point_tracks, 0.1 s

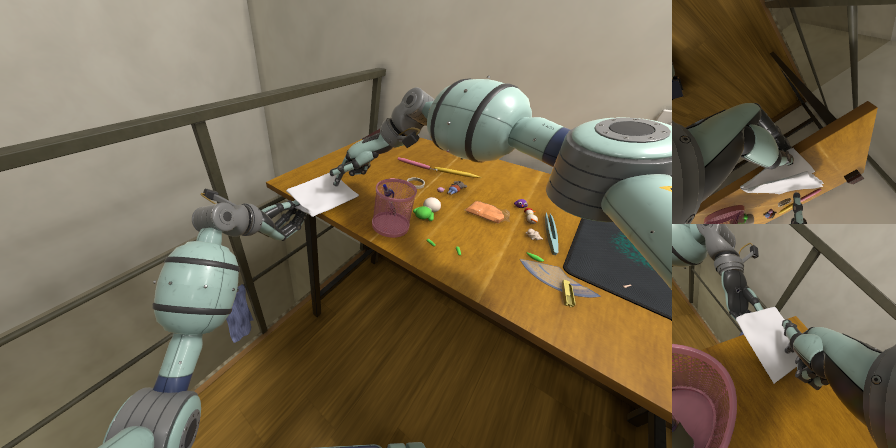R 58 -96 665, -3 77 64, -94 -24 24, 0, tips 55 104 74, 21 106 124, 5 40 64, -10 38 59. L -99 -43 668, 65 -53 54, -5 -74 -67, 0, tips 15 -39 125, 20 -52 126, 4 -51 126, -13 -47 122. Camera 1120, 0 -78 -63
0: (363.2, 137.5, 0.589)
1: (362.2, 185.4, 0.663)
2: (354.5, 183.8, 0.667)
3: (0.055, 0.104, 0.074)
4: (0.021, 0.106, 0.124)
5: (0.005, 0.040, 0.064)
6: (-0.010, 0.038, 0.059)
10: (256.4, 232.5, 0.603)
11: (294.6, 202.7, 0.661)
12: (295.8, 209.0, 0.674)
13: (0.015, -0.039, 0.125)
14: (0.020, -0.052, 0.126)
15: (0.004, -0.051, 0.126)
16: (-0.013, -0.047, 0.122)

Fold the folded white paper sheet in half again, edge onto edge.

0: (361.8, 141.9, 0.595)
1: (361.1, 188.9, 0.669)
2: (353.3, 187.2, 0.674)
3: (0.056, 0.104, 0.074)
4: (0.021, 0.106, 0.125)
6: (-0.010, 0.037, 0.059)
10: (256.6, 232.5, 0.603)
11: (294.7, 202.8, 0.661)
12: (295.9, 209.1, 0.675)
13: (0.017, -0.062, 0.117)
14: (0.020, -0.039, 0.121)
15: (0.005, -0.045, 0.123)
